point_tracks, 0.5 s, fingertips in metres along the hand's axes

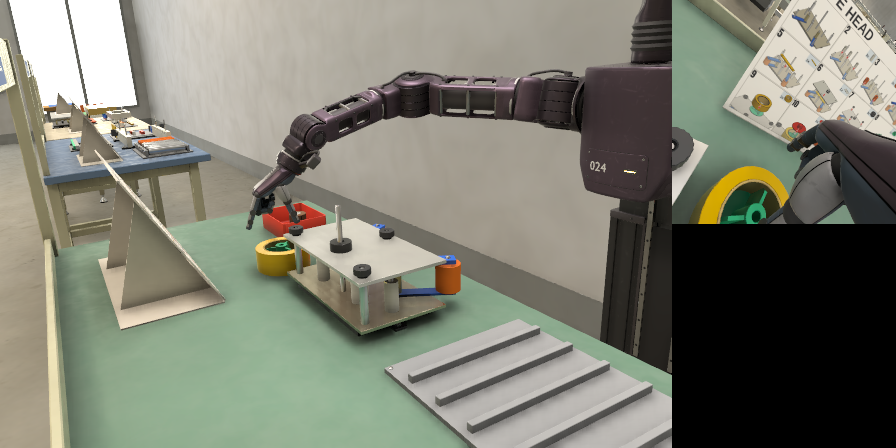R -133 -4 1143, 8 95 30, -98 13 -17, 61, tips 13 -10 103, 13 89 104, 6 36 62, -8 34 55, -18 33 49. Base. Camera 445, -7 -95 -30
0: (265.0, 165.0, 1.107)
1: (290.7, 218.6, 1.150)
2: (252.4, 223.8, 1.136)
3 thumb: (0.013, -0.010, 0.103)
4 index: (0.013, 0.089, 0.104)
5 middle: (0.006, 0.036, 0.062)
6 ring: (-0.008, 0.034, 0.055)
7 little: (-0.018, 0.033, 0.049)
base: (0.000, 0.000, 0.000)

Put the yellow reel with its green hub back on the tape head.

0: (262.2, 176.5, 1.131)
1: (287.2, 228.6, 1.175)
2: (249.6, 233.7, 1.160)
3 thumb: (0.013, -0.011, 0.103)
4 index: (0.013, 0.090, 0.103)
5 middle: (0.006, 0.036, 0.061)
7 little: (-0.018, 0.033, 0.050)
